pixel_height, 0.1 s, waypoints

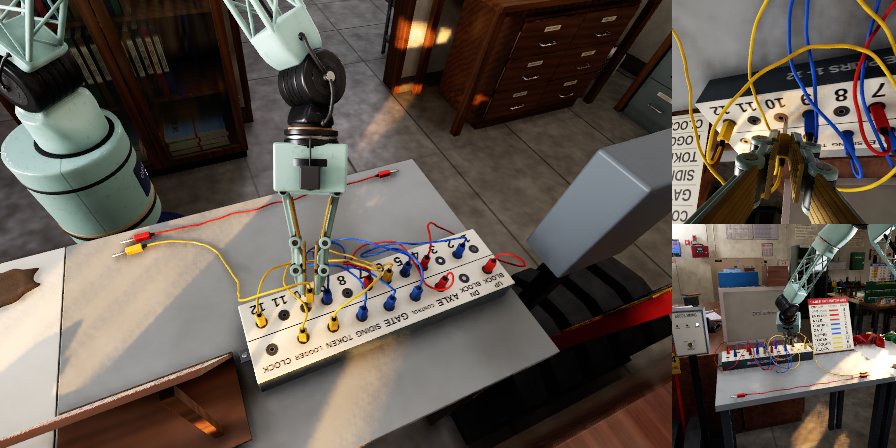R -21 575 321, 1 76 -65, 100 0 2, 13. Base. Camera 700, 4 79 62, 100 -5 0

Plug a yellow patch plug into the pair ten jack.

R306279125502500500487 B500500500
